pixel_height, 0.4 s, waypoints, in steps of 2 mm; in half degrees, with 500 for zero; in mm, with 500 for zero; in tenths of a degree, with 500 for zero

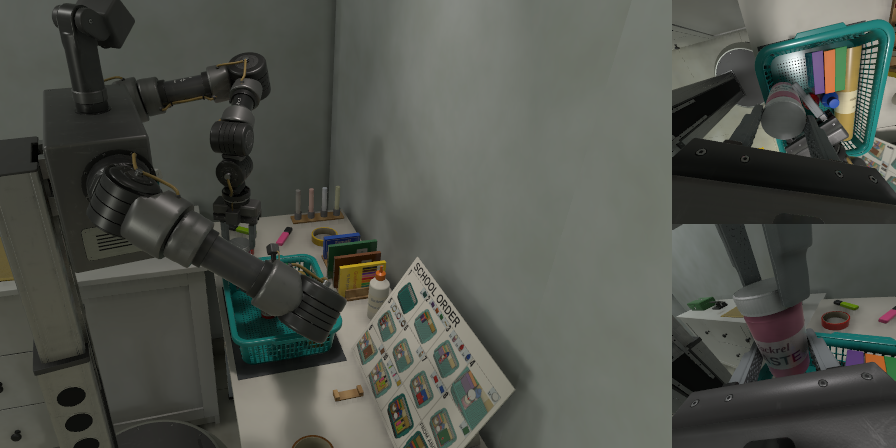R -220 828 1170, -70 17 70, 70 -1 71, 58. L -219 755 1171, 0 100 0, 99 0 -15, 58. Base. Camera 1820, 2 51 86, 100 -4 0

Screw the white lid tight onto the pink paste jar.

R240265496500500500496 L239241533500585500489 B500500500
